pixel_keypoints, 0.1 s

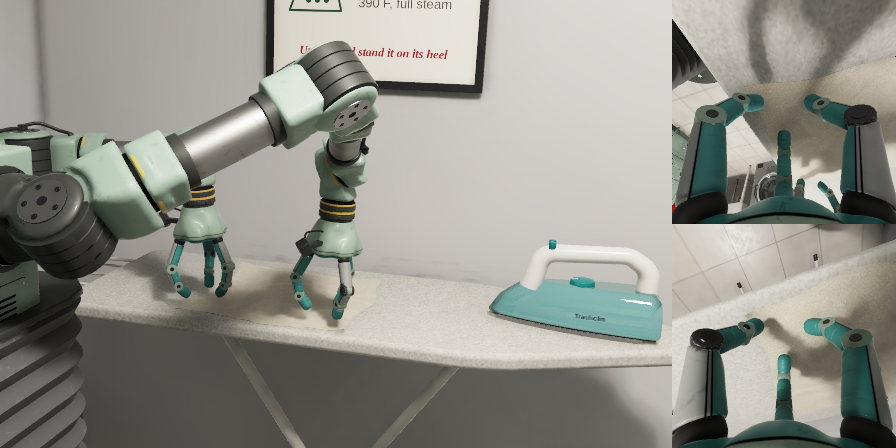R -14 135 1284, -10 97 23, -46 -25 85, 52, tips 0 -34 146, 29 17 146, -29 17 146. L -234 111 1354, 4 97 23, 4 -23 97, 52, tips 0 34 147, 30 -17 147, -29 -17 147. Camera 1341, 3 -97 -23

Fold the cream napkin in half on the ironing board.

R498518501502632499480609502t500500500i500500500m500500500 L364498500373585502365606498t500500500i500500500m500500500
